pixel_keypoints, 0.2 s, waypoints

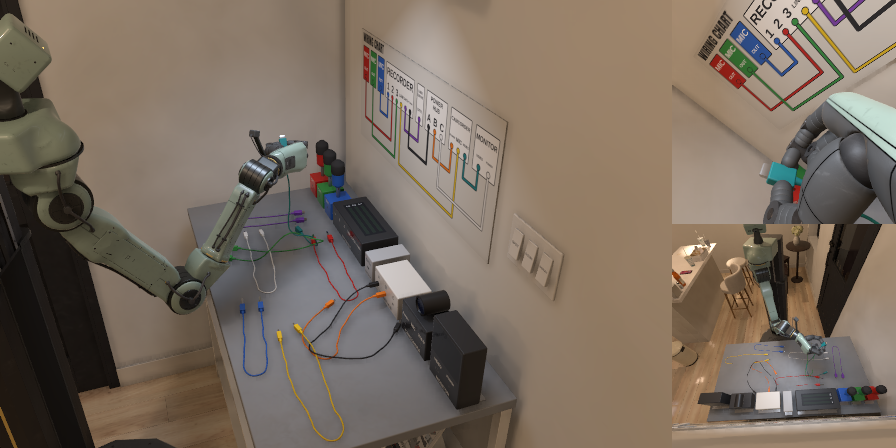R -152 -229 1798, -30 -34 89, 95 -11 28, 6, tips 22 38 128, 24 73 131, 8 54 76, -13 51 67. Base. Camera 1894, -1 -85 -52

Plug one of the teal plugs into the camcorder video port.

R457390492445374493451374491t501510496i502489495m500499500r500500500 B500500500
